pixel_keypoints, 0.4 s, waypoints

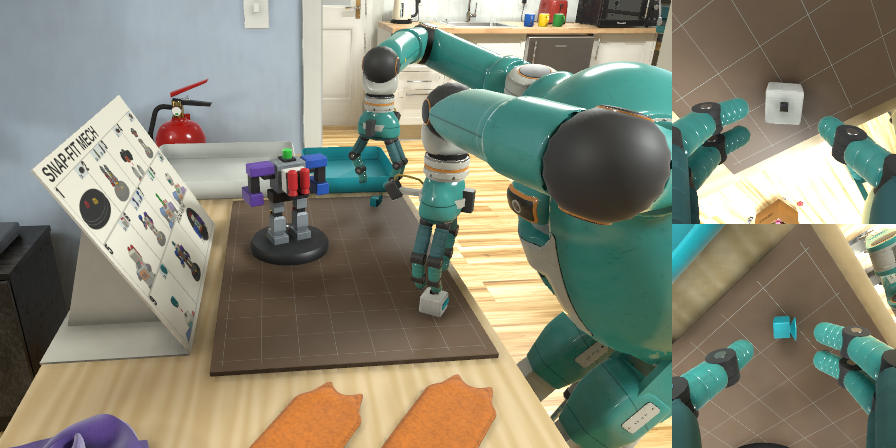R 86 -97 1208, -1 91 40, 86 21 -46, 44, tips 0 -31 146, 12 30 146, -12 30 146. L 146 69 829, -1 91 40, 46 -36 82, 50, tips 0 34 145, 12 -33 146, -12 -33 147. Base. Camera 1302, 1 -91 -41

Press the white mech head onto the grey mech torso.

R541348500525427501554435499t500500500i500500500m500500500 L604499521603594517589624523t500498501i500502501m500502501
